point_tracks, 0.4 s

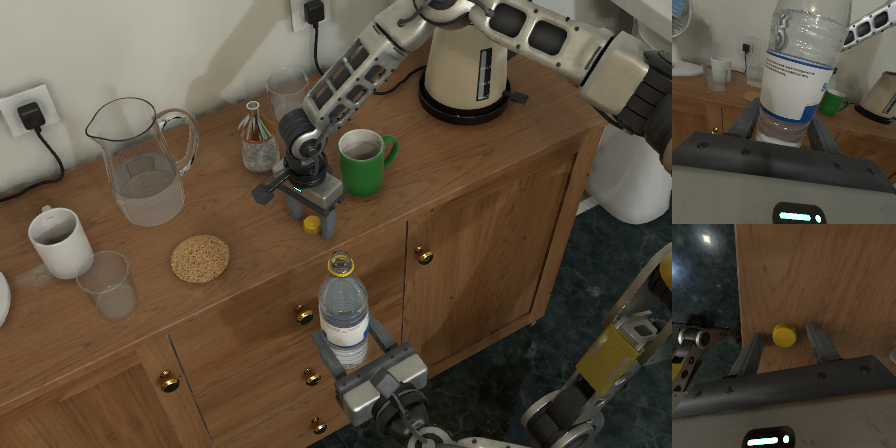R -41 -3 1292, 5 63 77, -77 -47 43, 60. L 8 140 1012, -52 -65 56, 86 -42 30, 60. Camera 1008, -4 -63 -77
0: (305.9, 173.4, 1.199)
1: (329.2, 232.4, 1.274)
2: (293.8, 210.3, 1.309)
10: (390.7, 397.2, 0.945)
11: (366.2, 313.9, 1.024)
12: (315.0, 341.6, 1.000)

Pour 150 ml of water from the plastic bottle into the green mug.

0: (305.6, 170.8, 1.194)
1: (329.0, 230.2, 1.269)
2: (293.4, 208.1, 1.304)
10: (390.8, 396.8, 0.944)
11: (364.5, 314.4, 1.023)
12: (317.1, 340.1, 1.001)
